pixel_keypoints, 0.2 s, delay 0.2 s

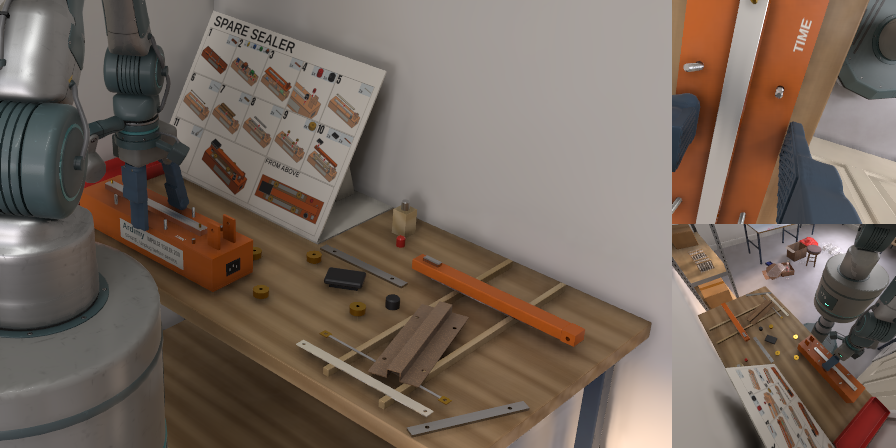R -301 -7 1744, -4 88 47, -66 33 -67, 64. Base. Camera 895, 4 -88 -47

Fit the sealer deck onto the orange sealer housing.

R304388500327481499288506501
